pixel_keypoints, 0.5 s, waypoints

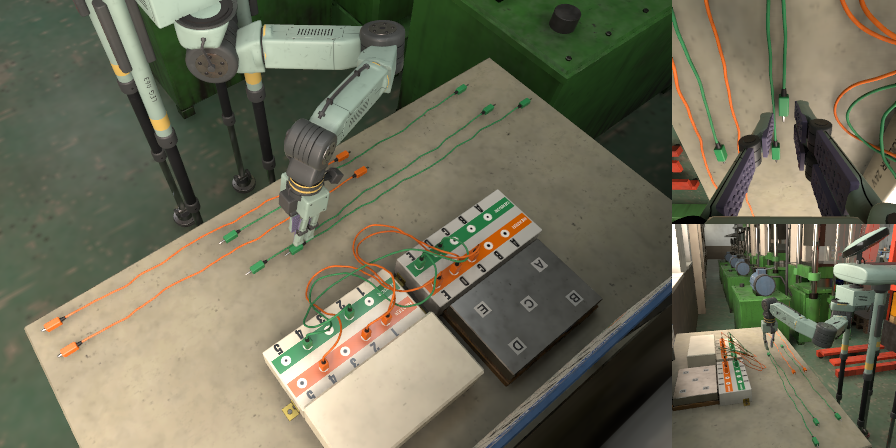R -75 12 1083, -14 59 80, 61 68 -40, 21. Base. Camera 1009, 1 -52 -86

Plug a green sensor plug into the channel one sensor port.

R468473543458516539468536539
